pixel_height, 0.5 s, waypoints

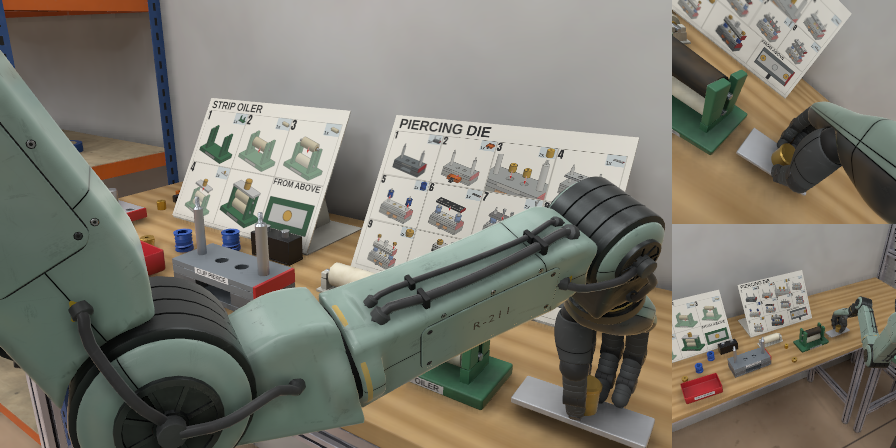R 265 387 533, 0 100 0, 60 0 80, 27, tips 19 35 148, 28 82 150, 5 80 149, -16 77 146. Base. Camera 428, 0 33 94, 100 1 0

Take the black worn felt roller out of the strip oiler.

R578358082500500500523t501487501i499509500m500511501r500513500
